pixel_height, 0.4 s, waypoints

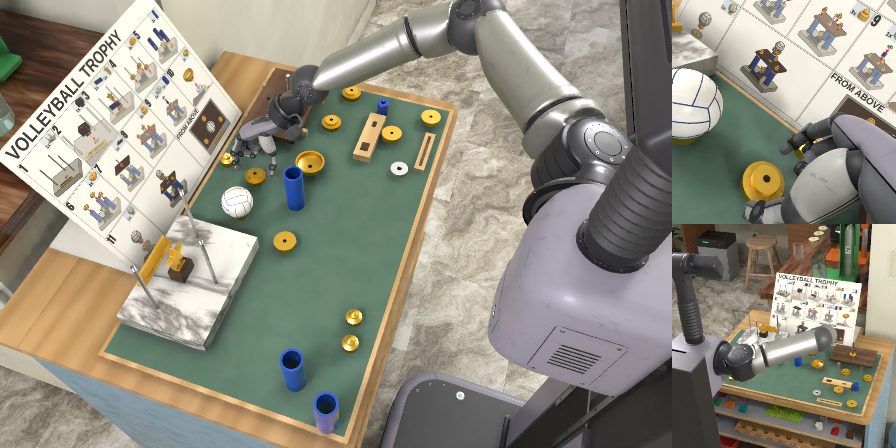R -161 828 694, -9 93 -36, -97 0 24, 35, tips 13 7 104, 13 72 105, 5 37 62, -9 34 56. Base. Camera 866, 0 83 56, 100 1 0

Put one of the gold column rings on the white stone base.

R254173020500500500501t500499500i500500500m500500500r500500500 B500500500
